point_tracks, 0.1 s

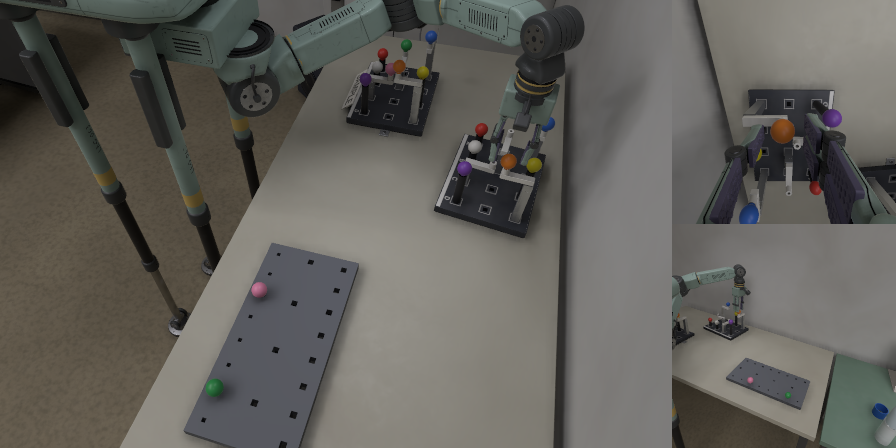R 334 -138 972, 1 63 78, -92 -30 26, 44. Base. Camera 876, -1 -63 -78
0: (527.8, 99.0, 0.879)
1: (527.2, 155.0, 0.964)
2: (493.3, 146.1, 0.981)
base: (0.000, 0.000, 0.000)

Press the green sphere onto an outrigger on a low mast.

0: (517.9, 96.5, 0.851)
1: (518.2, 154.3, 0.936)
2: (483.4, 145.3, 0.952)
